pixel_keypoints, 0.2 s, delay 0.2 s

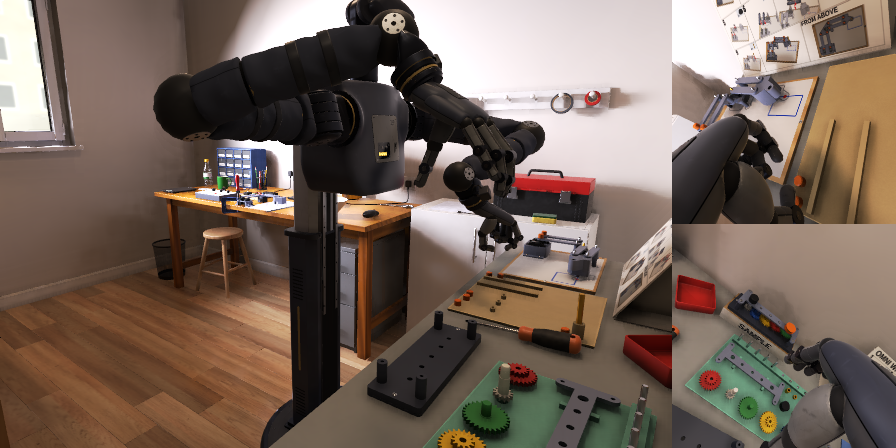R 172 -57 576, 0 97 22, 81 13 -57, 96, tips 15 -12 123, 21 106 124, 4 106 125, -13 107 122, -28 104 102. L 410 71 1051, 4 97 23, -99 7 -11, 14, tips 17 -26 106, 17 -68 108, 6 -43 74, -10 -40 66, -21 -39 60. Base. Camera 388, 0 -97 -22

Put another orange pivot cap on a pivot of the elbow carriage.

R627303499584433500665443500t500500500 L641497431630572433648570432t500500500i500499500m500500500r500500500l500500500 B500500500
